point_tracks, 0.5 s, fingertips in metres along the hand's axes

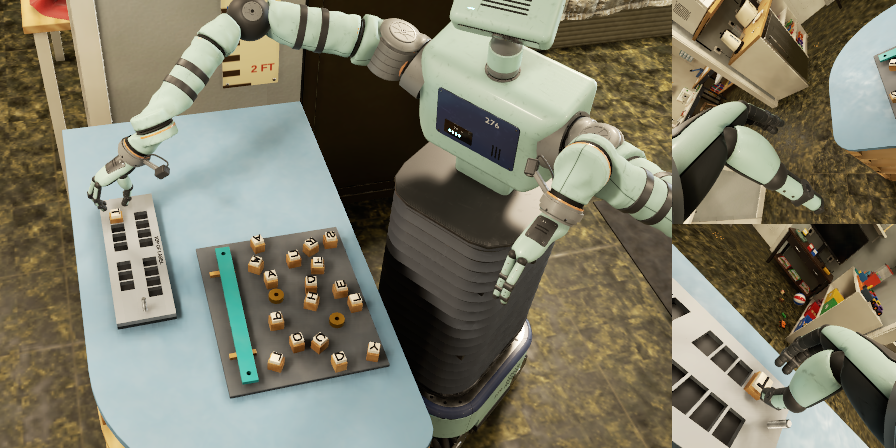R -450 -42 1717, -8 69 72, -95 16 -26, 28, tips 13 19 104, 18 60 105, 4 60 105. L 278 81 1302, -8 69 72, 63 -53 57, 81, tips 13 10 103, 18 -89 104, 3 -90 105. Base. Camera 1308, 8 -69 -72
0: (106.0, 158.2, 1.631)
1: (125.1, 200.4, 1.723)
2: (100.8, 204.2, 1.711)
3 thumb: (0.013, 0.019, 0.104)
4 index: (0.018, 0.060, 0.105)
5 middle: (0.004, 0.060, 0.105)
10: (534.9, 221.6, 1.215)
11: (532.0, 257.3, 1.330)
12: (498.8, 294.3, 1.273)
13 thumb: (0.013, 0.010, 0.103)
14 index: (0.018, -0.089, 0.104)
15 middle: (0.003, -0.090, 0.105)
base: (0.000, 0.000, 0.000)

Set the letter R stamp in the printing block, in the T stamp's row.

0: (112.0, 150.2, 1.611)
1: (131.2, 193.2, 1.704)
2: (106.5, 197.2, 1.691)
10: (534.8, 221.8, 1.215)
11: (531.9, 257.6, 1.330)
12: (498.7, 294.5, 1.273)
